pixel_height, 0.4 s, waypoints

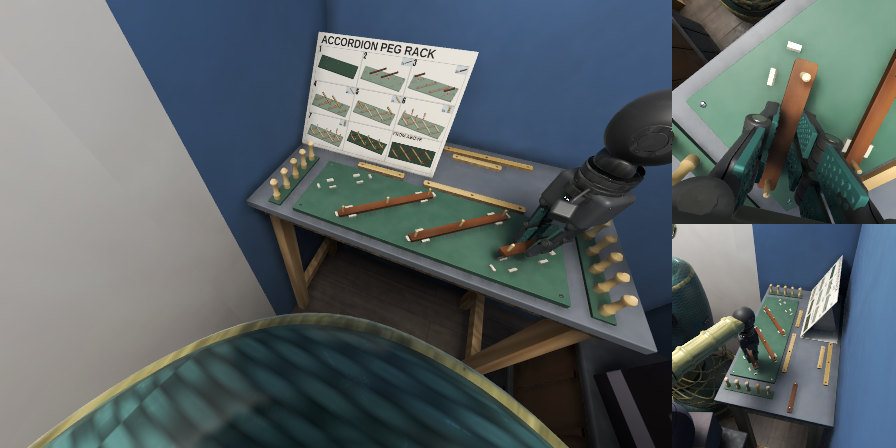R 386 383 273, 0 100 0, -25 0 97, 19. Base. Camera 435, 0 77 64, 100 0 0

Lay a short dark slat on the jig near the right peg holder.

R531251032500499501481 B500500500
